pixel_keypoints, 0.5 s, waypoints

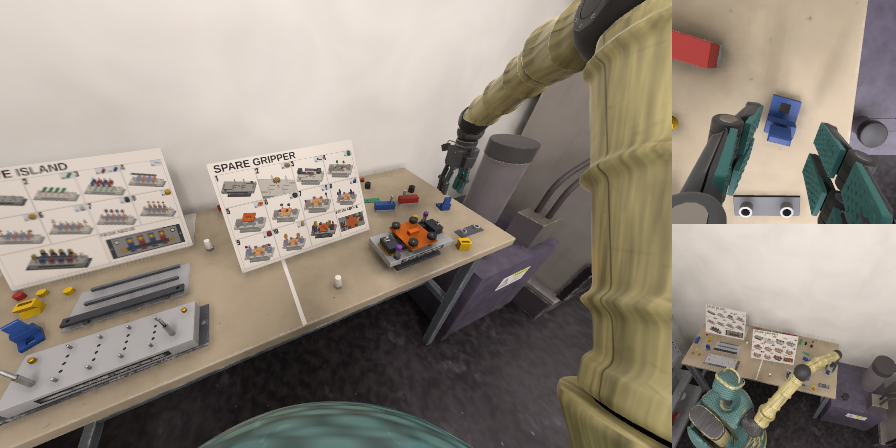R 420 -136 822, 0 78 63, 99 -9 10, 48. Base. Camera 501, 0 -78 -63

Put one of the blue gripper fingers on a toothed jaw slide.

R617426559598469554614466554 B500500500
